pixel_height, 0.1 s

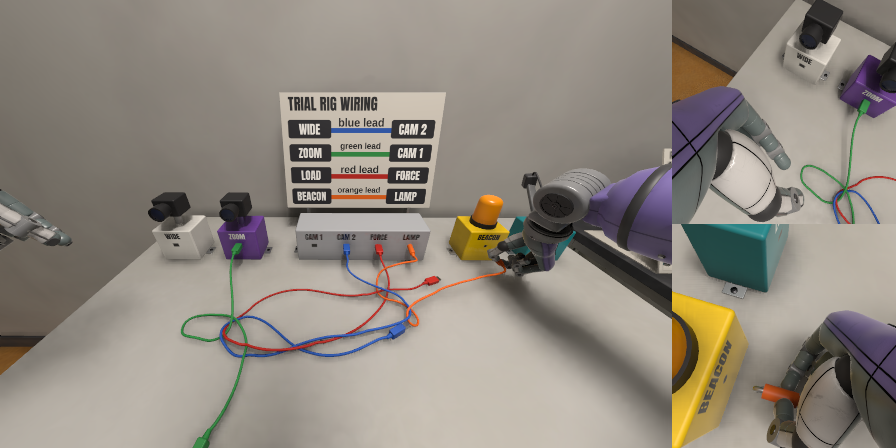R 373 353 399, -45 82 36, 86 50 -6, 2, tips 17 34 106, 19 56 108, 7 46 62, -10 43 55. L -335 150 217, 66 75 5, 61 -50 -61, 10, tips 15 -29 124, 15 -65 126, 6 -43 74, -10 -40 66. Base. Camera 392, 0 52 85, 100 0 0

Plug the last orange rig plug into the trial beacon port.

R493261039500500500498t500504498i501494497m500500500r500500500 L050235242500500500499t500500500i500500500m500500500r500500500 B500500500
